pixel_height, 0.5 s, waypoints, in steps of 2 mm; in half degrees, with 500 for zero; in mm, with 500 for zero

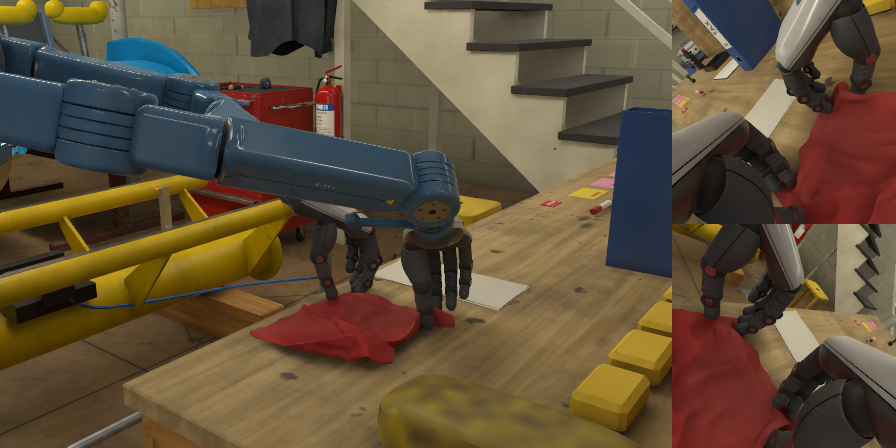R 149 462 1077, 11 99 3, 13 -4 99, 32, tips 21 42 177, 30 93 180, 6 97 178, -19 98 174, -41 100 157. L 14 463 1186, 1 100 0, -94 1 -33, 30, tips 22 -41 177, 30 -92 179, 6 -94 179, -19 -100 175, -41 -99 157. Camera 1345, 0 28 96, 100 1 0

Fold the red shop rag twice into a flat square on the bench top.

R428312440500500500538t500476499i500516499m500511500r501510499l503512499 L343290438500500500553t500530497i500477498m500484499r501491498l502487498
